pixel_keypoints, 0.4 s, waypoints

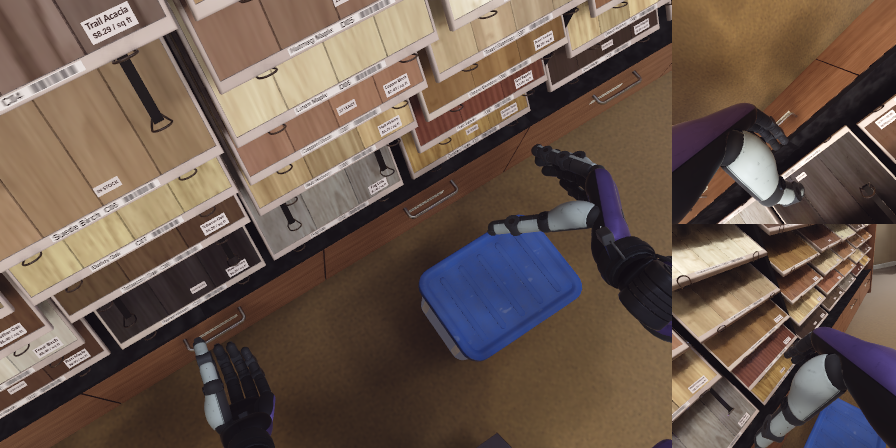R 368 -67 1204, -70 -17 70, 55 -74 37, 168, tips 26 -18 216, 37 182 218, 7 183 219, -22 184 213, -49 181 180. L -286 288 1351, -42 -85 32, 0 -35 -93, 97, tips 27 -20 218, 37 -143 219, 7 -144 219, -22 -144 213, -48 -148 191. Camera 1899, 0 -36 -93

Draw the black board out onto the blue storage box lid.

R742460500662501500704398500t500500500 L372691544346614540356627534t500501500i500500500m500500500r500500500l500500500
